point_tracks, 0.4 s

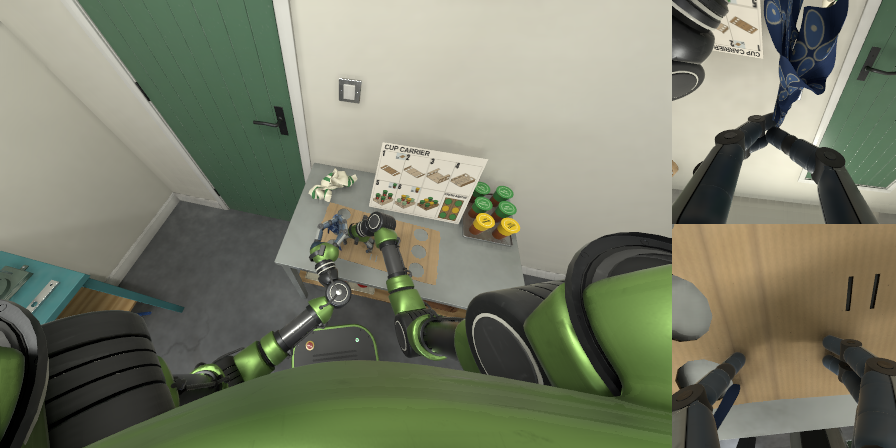R 91 92 970, 1 50 87, 96 25 -15, 85, tips 0 -52 146, 12 50 146, -12 50 146. L -8 -17 724, 24 -91 33, -97 -19 18, 0, tips 0 -10 138, 12 -14 152, -12 -24 144. Base. Head -6 60. Camera 1684, 0 -50 -87
0: (358.1, 231.5, 0.866)
1: (344.3, 241.2, 0.978)
2: (367.7, 247.5, 0.962)
3: (0.000, -0.052, 0.146)
4: (0.012, 0.050, 0.146)
5: (-0.012, 0.050, 0.146)
10: (322.7, 253.3, 0.685)
11: (329.4, 217.1, 0.726)
12: (335.4, 218.3, 0.722)
13: (0.000, -0.010, 0.138)
14: (0.012, -0.014, 0.152)
15: (-0.012, -0.024, 0.144)
base: (0.000, 0.000, 0.000)
head: (-0.104, 1.046)

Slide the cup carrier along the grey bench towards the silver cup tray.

0: (357.2, 233.9, 0.878)
1: (346.3, 244.4, 0.989)
2: (366.4, 249.3, 0.973)
3: (0.000, -0.046, 0.147)
4: (0.012, 0.050, 0.147)
5: (-0.012, 0.046, 0.147)
10: (322.7, 252.4, 0.682)
11: (329.3, 216.1, 0.722)
12: (335.3, 217.3, 0.719)
13: (0.000, -0.022, 0.130)
14: (0.012, 0.021, 0.133)
head: (-0.106, 1.044)
